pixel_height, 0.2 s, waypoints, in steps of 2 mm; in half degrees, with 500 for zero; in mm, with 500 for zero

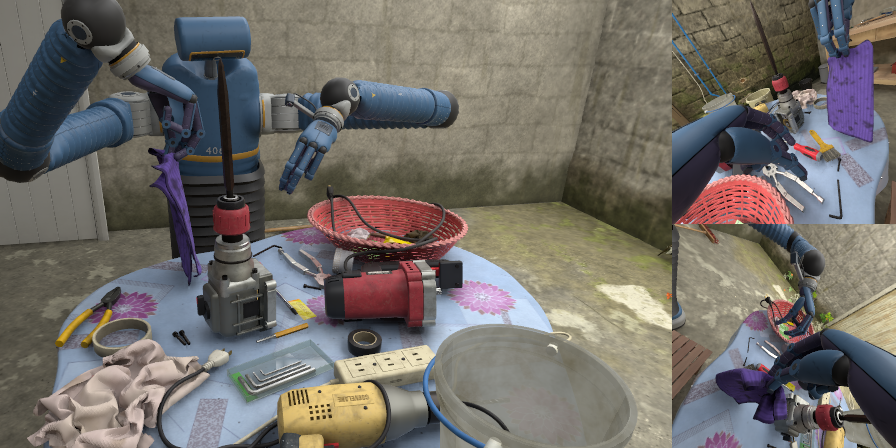R -279 222 851, 0 100 0, 89 0 46, 0, tips 15 33 144, 24 49 142, 7 49 142, -9 36 58. L -85 310 969, -42 89 -20, -3 21 98, 34, tips 15 -16 145, 24 -66 142, 6 -66 142, -9 -31 71. Camera 1203, 2 38 93, 100 -4 0

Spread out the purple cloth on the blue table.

R159145496500500500499t501520498i498491496m499490495r500499500 L287184446500500500501t500500500i500499500m500500500r500500500
